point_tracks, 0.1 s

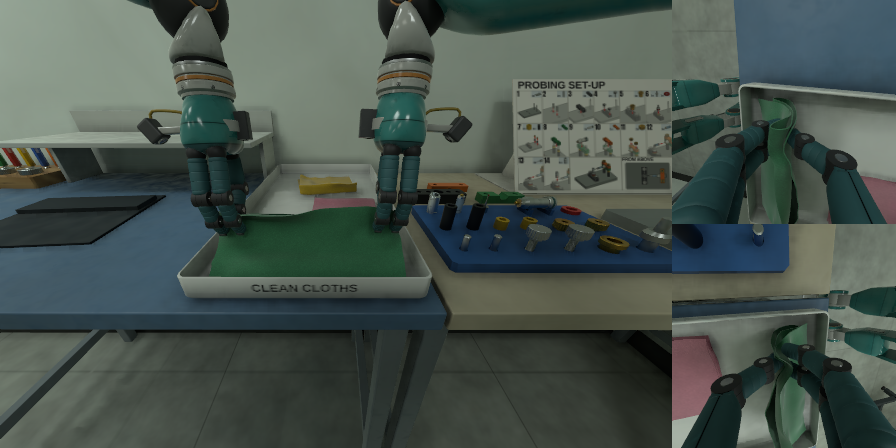R 68 -6 303, -5 96 29, 1 29 -96, 0, tips 0 -8 146, 12 5 147, -12 5 148. L -139 -4 303, 5 95 29, -1 -29 96, 0, tips 0 9 147, 12 -7 148, -12 -8 148. Base. Head 0 29. Camera 1062, 0 -88 -48
0: (397.4, 122.0, 0.268)
1: (384.1, 216.6, 0.312)
2: (387.4, 220.6, 0.293)
3: (0.000, -0.008, 0.146)
4: (0.012, 0.005, 0.147)
5: (-0.012, 0.005, 0.148)
10: (213.0, 123.9, 0.267)
11: (235.0, 218.2, 0.312)
12: (228.6, 222.4, 0.293)
13: (0.000, 0.009, 0.147)
14: (0.012, -0.007, 0.148)
15: (-0.012, -0.008, 0.148)
base: (0.000, 0.000, 0.000)
head: (0.000, 0.498)

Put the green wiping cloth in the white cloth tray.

0: (394.4, 127.9, 0.281)
1: (382.5, 218.6, 0.322)
2: (385.7, 222.3, 0.303)
3: (0.000, 0.010, 0.137)
4: (0.012, -0.008, 0.141)
5: (-0.012, -0.011, 0.140)
10: (218.6, 128.9, 0.280)
11: (238.0, 219.6, 0.322)
12: (231.9, 223.4, 0.303)
13: (0.000, -0.010, 0.137)
14: (0.012, 0.008, 0.141)
15: (-0.012, 0.008, 0.141)
